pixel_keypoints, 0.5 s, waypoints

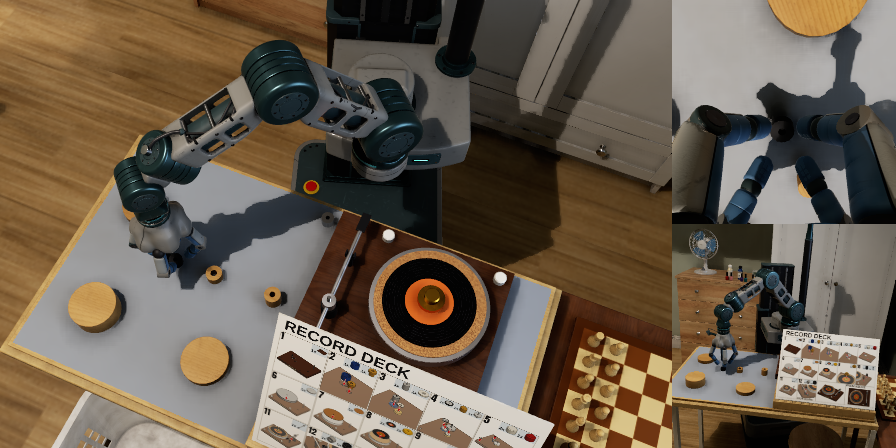R -319 54 1347, 0 45 89, 100 2 -1, 40, tips 0 -30 157, 30 0 157, 0 30 157, -29 0 157. Base. Camera 2053, 1 -45 -89

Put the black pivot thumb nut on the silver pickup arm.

R325510522325550520352551520i500500500m500500500r500500500 B500500500
